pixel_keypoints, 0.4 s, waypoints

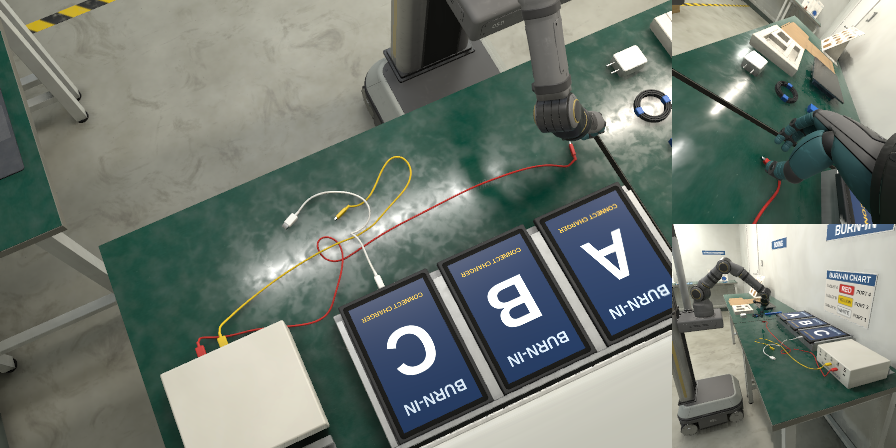R 473 -177 1354, -2 24 97, 98 -19 7, 24, tips 13 21 104, 20 58 105, 5 58 105. Base. Camera 2081, -7 -33 -94

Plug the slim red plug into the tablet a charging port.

R754336511725372511744367509t500500500i500500500m500500500
